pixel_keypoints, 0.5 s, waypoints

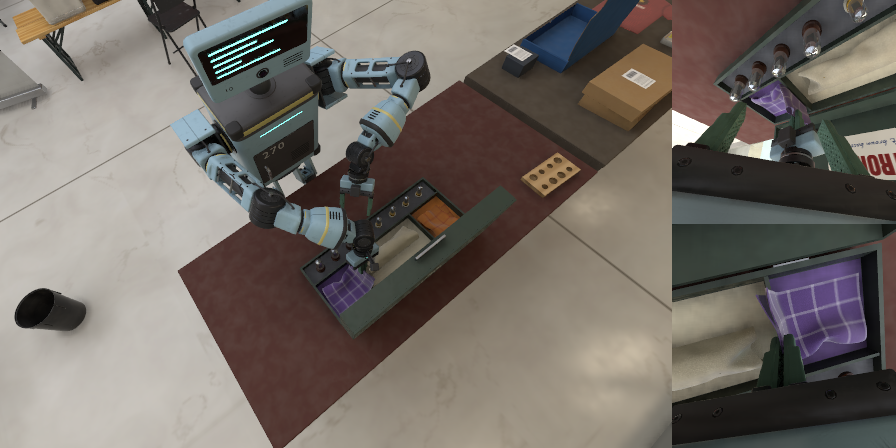R 96 168 1172, 5 66 75, -80 48 -37, 3. L 70 -50 1138, -3 83 56, 97 16 -18, 85. Base. Camera 2036, -9 -45 -89

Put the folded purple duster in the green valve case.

R492578484510583487509587496 L521432500 B500500500
